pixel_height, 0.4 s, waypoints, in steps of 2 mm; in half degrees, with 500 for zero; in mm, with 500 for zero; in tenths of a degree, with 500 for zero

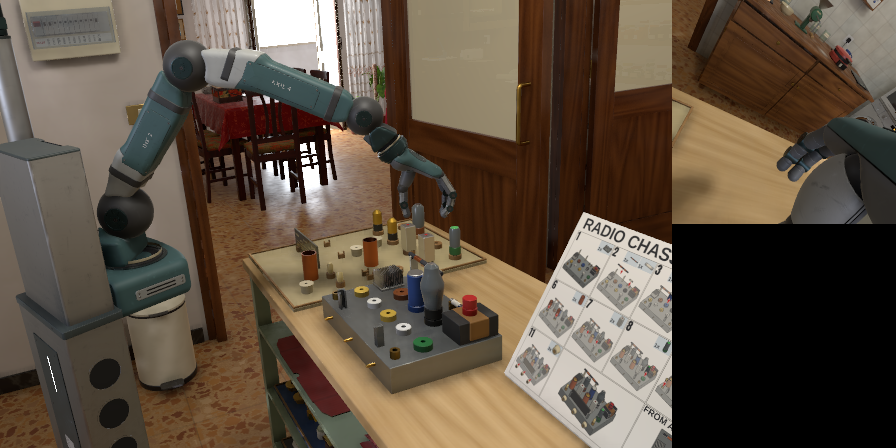R 154 399 1232, 0 100 -1, 100 0 -5, 60, tips 15 9 124, 22 85 125, 4 85 126. Base. Camera 1422, -3 32 95, 100 8 0

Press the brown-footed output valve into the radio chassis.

R419189511500472500500t500499500 B500500500
